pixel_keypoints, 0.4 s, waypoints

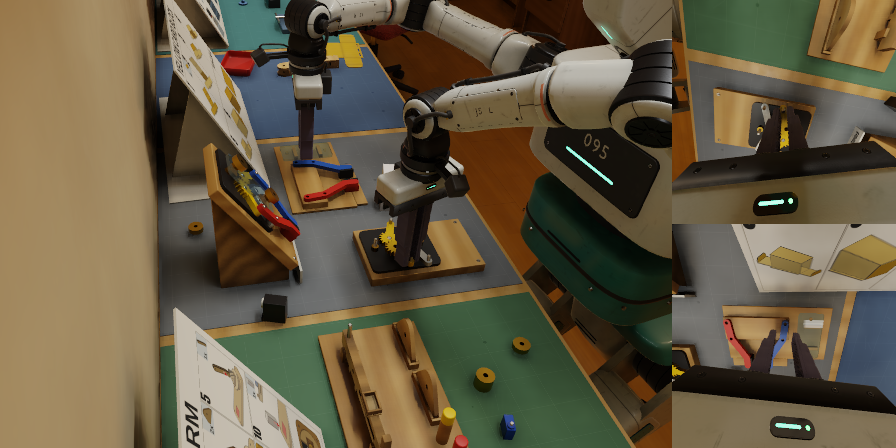R -60 -150 1183, -4 77 64, -11 -64 76, 30. L 116 50 977, -5 77 63, -84 31 -45, 12. Base. Camera 700, 5 -77 -64

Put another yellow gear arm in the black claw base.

R470302500470395500468375500 L580459502564550504575543499 B500500500
